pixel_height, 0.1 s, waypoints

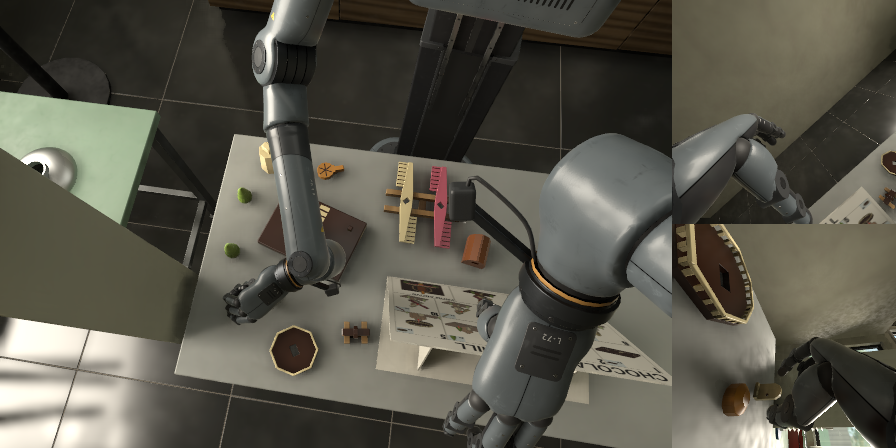R -219 913 140, -67 70 23, -53 -24 -81, 27, tips 17 16 124, 26 76 125, 6 44 75, -13 40 66. L 126 459 2, 0 100 0, 27 0 96, 96, tips 17 13 122, 29 -106 123, 6 -107 125, -18 -107 121. Base. Camera 957, -2 95 31, 100 2 0

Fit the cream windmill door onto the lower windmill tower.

R238297029500499499499i500500500m500500500r500500500 L475366497 B501500500
